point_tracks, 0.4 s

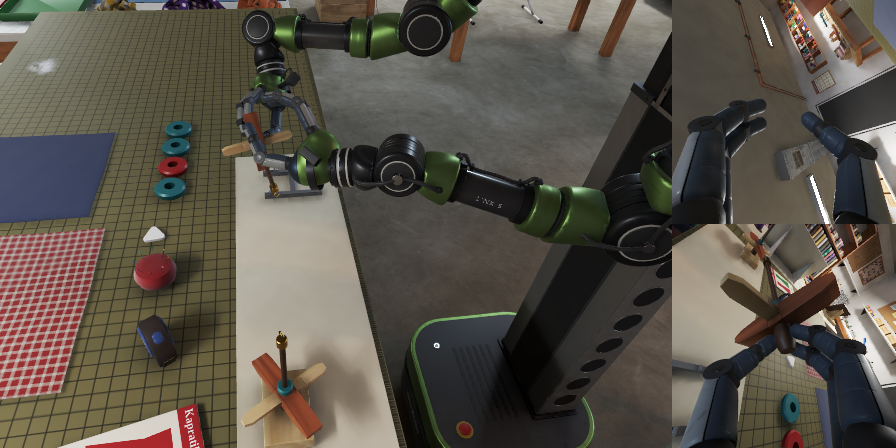R -164 -184 960, -22 85 -48, -58 -51 -64, 12, tips 0 -15 145, 12 15 145, -12 12 146. L -117 -171 756, -75 -62 20, -61 78 13, 38, tips 0 28 146, 12 -27 146, -12 -27 147. Base. Camera 712, 4 -72 -70
0: (270.4, 88.9, 1.017)
1: (259.0, 136.5, 0.970)
2: (248.2, 126.6, 0.949)
3: (0.000, -0.015, 0.145)
4: (0.012, 0.015, 0.145)
5: (-0.012, 0.012, 0.146)
10: (317.5, 160.2, 0.731)
11: (250.3, 129.8, 0.760)
12: (271.9, 100.2, 0.752)
13: (0.000, 0.028, 0.146)
14: (0.012, -0.027, 0.146)
15: (-0.012, -0.027, 0.147)
base: (0.000, 0.000, 0.000)

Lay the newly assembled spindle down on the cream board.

0: (280.3, 113.2, 0.961)
1: (263.0, 167.0, 0.930)
2: (254.2, 162.0, 0.921)
3: (0.000, 0.007, 0.135)
4: (0.012, -0.003, 0.137)
5: (-0.012, -0.004, 0.139)
10: (317.8, 149.5, 0.695)
11: (247.7, 118.2, 0.725)
12: (270.3, 86.8, 0.717)
13: (0.000, 0.029, 0.145)
14: (0.012, -0.028, 0.147)
15: (-0.012, -0.027, 0.146)
